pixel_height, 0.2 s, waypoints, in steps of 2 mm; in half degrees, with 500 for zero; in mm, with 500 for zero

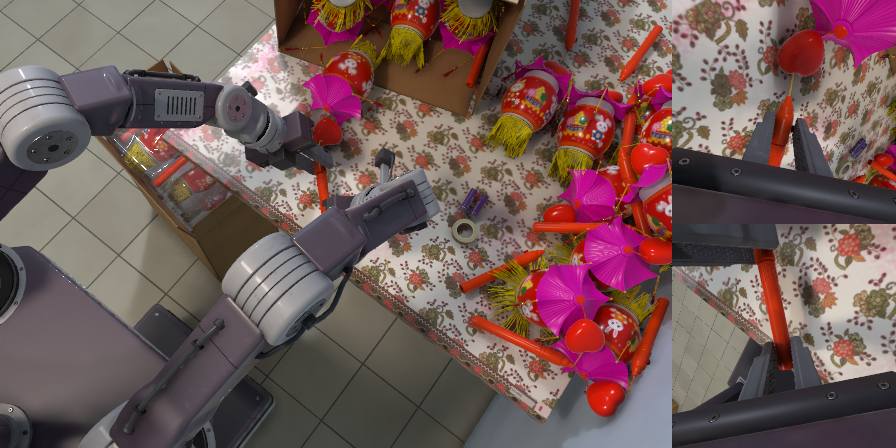R 18 940 352, -39 90 19, 92 38 13, 19. L -1 941 468, 54 84 7, 83 -54 11, 24. Camera 1742, 3 94 35, 100 -3 0

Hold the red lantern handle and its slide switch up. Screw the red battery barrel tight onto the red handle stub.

R328222400500500506494 L317163401501500496490
